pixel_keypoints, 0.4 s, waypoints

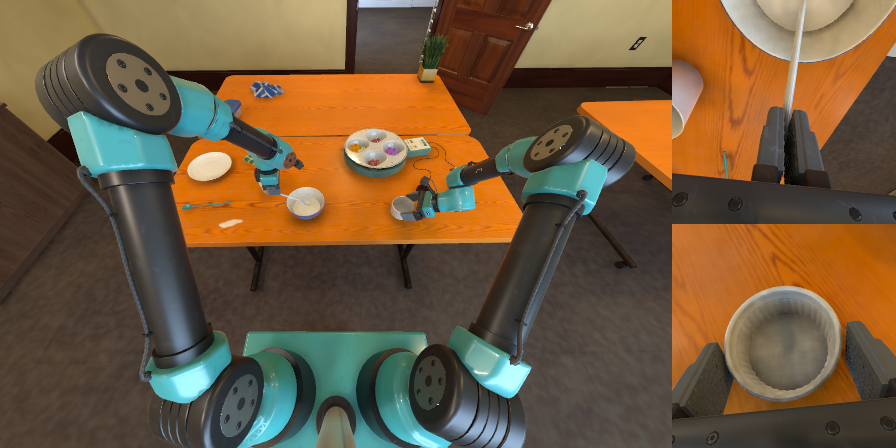R 285 -69 907, -76 7 64, 37 -76 53, 94. L -221 -122 822, -3 58 82, 13 81 -57, 6. Camera 750, 0 -57 -82

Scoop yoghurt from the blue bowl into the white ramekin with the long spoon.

R597466505 L431409500438450503438446496
